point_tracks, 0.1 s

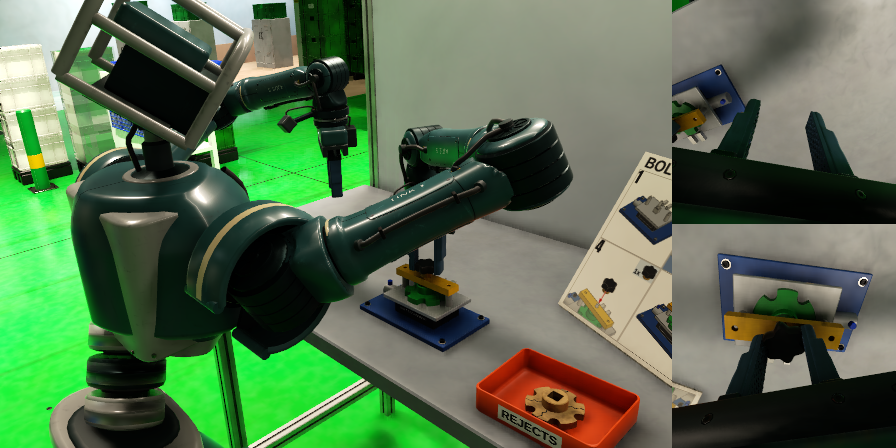R 155 69 1008, 6 93 37, -87 -14 48, 34. L -1 -73 1129, 7 93 37, -10 -36 93, 47. Base. Camera 555, -6 -93 -37
0: (424.9, 197.5, 0.963)
1: (440.1, 266.1, 0.995)
2: (410.8, 260.8, 1.021)
10: (330.0, 123.5, 1.085)
11: (332.6, 180.1, 1.160)
12: (336.2, 190.7, 1.099)
base: (0.000, 0.000, 0.000)

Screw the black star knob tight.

0: (424.8, 197.5, 0.963)
1: (430.7, 264.5, 1.003)
2: (419.8, 262.3, 1.014)
10: (330.1, 123.5, 1.085)
11: (332.7, 180.1, 1.160)
12: (336.2, 190.7, 1.098)
